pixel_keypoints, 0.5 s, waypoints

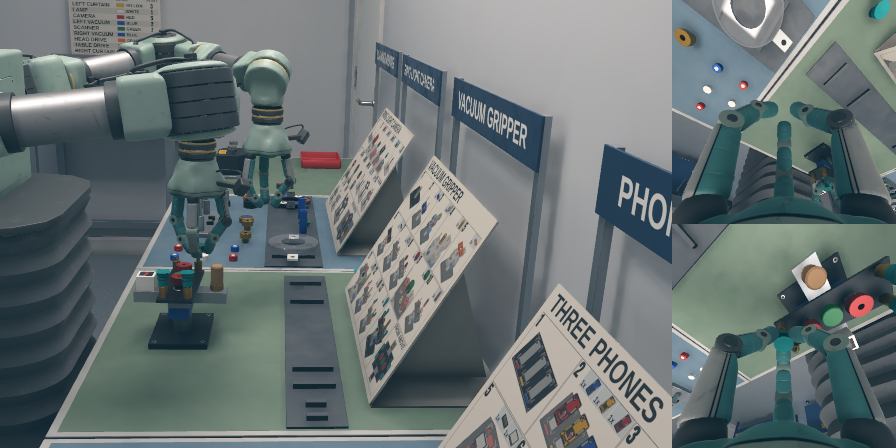R -228 38 1236, -5 96 27, -87 10 -49, 14, tips 0 -15 146, 13 7 146, -13 7 146. L -135 -49 1454, -4 96 29, 95 12 -27, 17, tips 0 17 147, 14 -8 147, -15 -8 146. Base. Camera 523, 4 -96 -28

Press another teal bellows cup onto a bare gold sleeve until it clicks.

R362426499368531496356532502t500508496i490494495m511494494 L431370500438463500422460499t500499500i500500500m500500500 B500500500
